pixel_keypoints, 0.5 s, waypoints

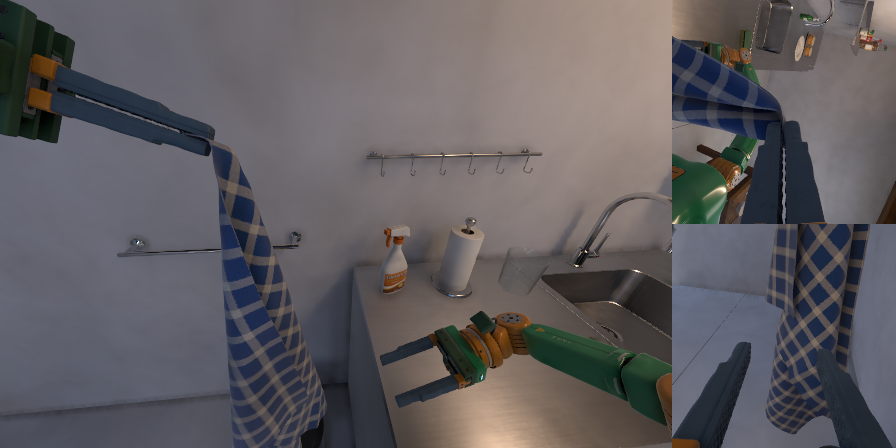R 100 260 379, -95 30 -7, -20 -45 87, 54. L -120 -74 191, 91 26 31, 31 -95 -11, 2. Head -5 28. Camera 1528, 0 -88 -47

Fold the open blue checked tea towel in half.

L167270499363346497356392500
